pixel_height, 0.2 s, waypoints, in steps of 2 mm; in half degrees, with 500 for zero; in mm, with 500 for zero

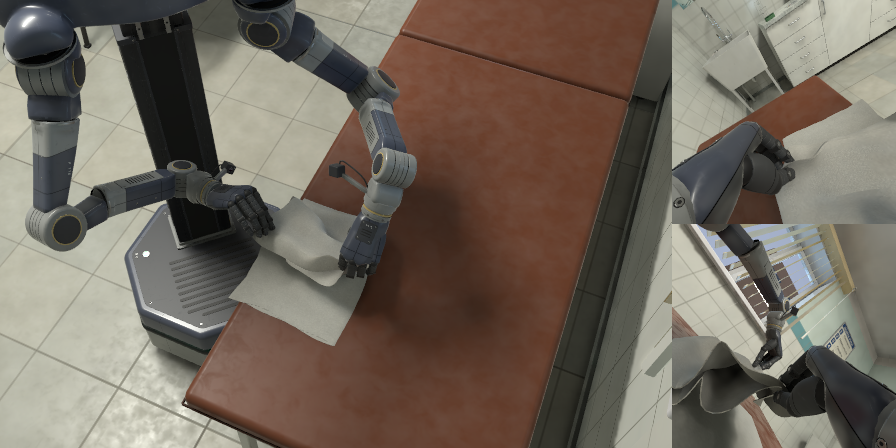R -143 1274 886, 63 44 -64, 50 -86 -10, 0, tips 15 38 125, 21 53 126, 3 47 125, -13 47 122, -28 49 110. L 30 1264 785, -13 99 6, 37 -1 93, 0, tips 15 -37 125, 22 -53 126, 3 -51 125, -13 -48 122, -28 -49 110. Camera 2073, 0 82 57, 100 0 0

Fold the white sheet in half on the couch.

R260241388497502501500t504536482i498478490m502491495r500500500 L342281392499500500500t504465483i497521490m502510495r500501499l500500500
